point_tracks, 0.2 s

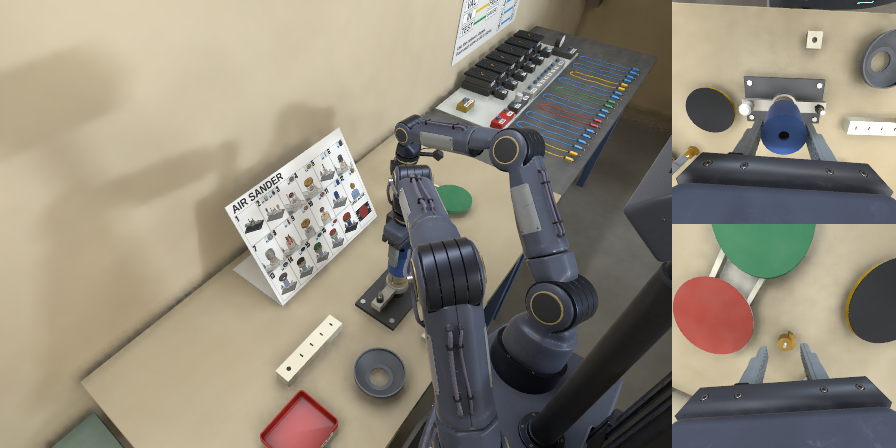R 205 -100 1357, 1 69 72, 2 72 -69, 46. L 157 70 1054, 1 70 72, -67 53 -51, 58. Base. Camera 969, -1 -70 -72
0: (405.8, 159.4, 1.271)
1: (400.3, 183.5, 1.380)
2: (403.0, 197.9, 1.334)
10: (406.0, 216.7, 0.968)
11: (390.8, 261.8, 1.034)
12: (410.3, 243.3, 1.074)
base: (0.000, 0.000, 0.000)

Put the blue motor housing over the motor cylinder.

0: (405.8, 159.5, 1.271)
1: (400.3, 183.6, 1.380)
2: (403.0, 197.9, 1.334)
10: (405.2, 217.7, 0.970)
11: (391.6, 260.9, 1.039)
12: (408.2, 245.1, 1.073)
